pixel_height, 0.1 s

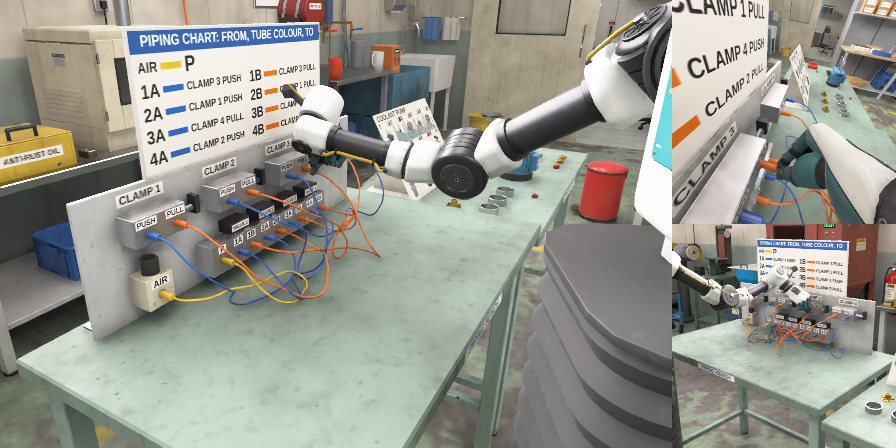R -49 346 1181, -37 89 27, 58 0 81, 0, tips 11 42 125, 16 55 126, 6 44 70, -10 41 62, -21 40 56. Base. Camera 528, 0 38 92, 100 -1 0

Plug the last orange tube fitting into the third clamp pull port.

R314168179500500500500t505513496i503485495m500500500r500500500l500500500 B500500500
